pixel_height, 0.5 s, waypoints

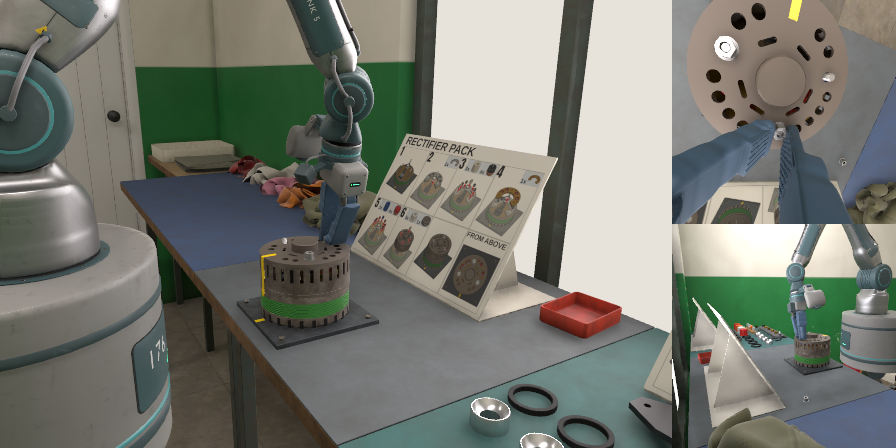R -10 268 880, -11 97 23, -42 -26 87, 12. Camera 399, 0 27 96, 100 0 0

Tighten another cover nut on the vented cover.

R331234131500541500497
